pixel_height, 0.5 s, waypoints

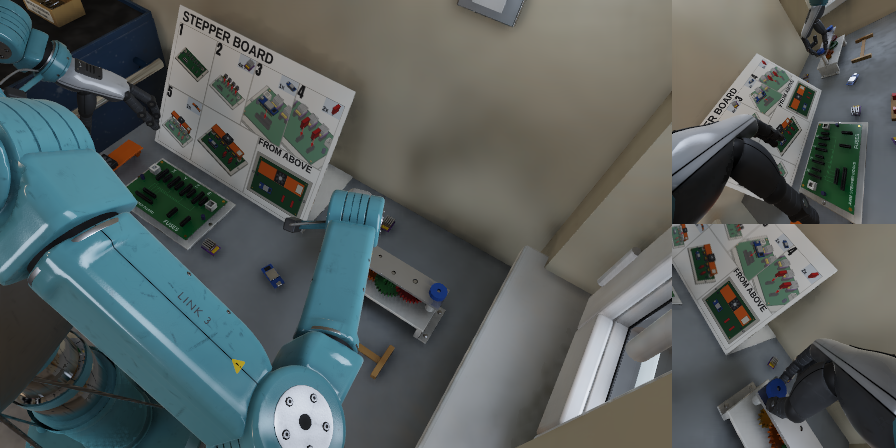R 73 670 453, 0 100 0, 27 0 96, 12, tips 15 28 124, 15 66 125, 7 44 70. L -346 606 625, 0 100 0, -95 0 -31, 96, tips 15 12 123, 21 -106 124, 4 -106 125. Base. Camera 786, 6 81 58, 100 -7 0

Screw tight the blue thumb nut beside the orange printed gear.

R348235116500501500504t488499500i512501500m500500499 L119127180 B500500500
